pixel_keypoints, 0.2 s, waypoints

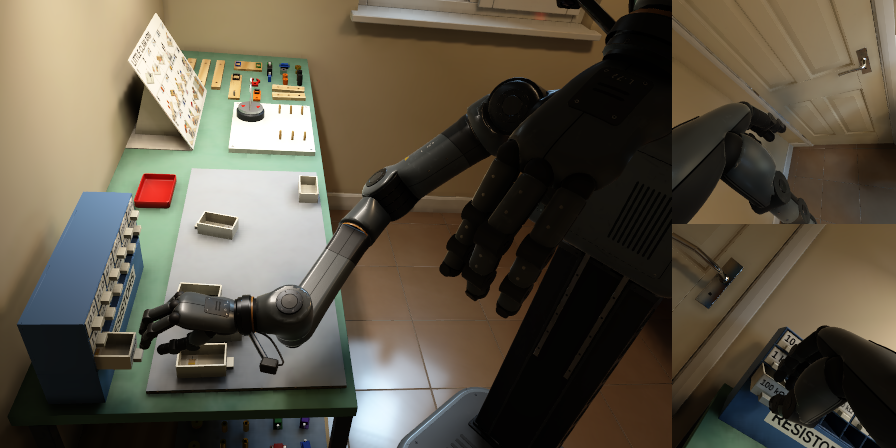R -289 193 843, -79 52 31, -60 -59 -54, 15, tips 16 31 123, 25 64 125, 6 63 124, -13 42 61. L 135 11 391, -10 79 61, 75 -34 57, 96, tips 17 13 122, 29 -106 123, 6 -107 125, -18 -107 121. Camera 812, 11 -79 -61

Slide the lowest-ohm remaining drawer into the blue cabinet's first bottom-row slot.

R380643523337702523318685520t500499500i500501500m500500500r500499505 L740296499
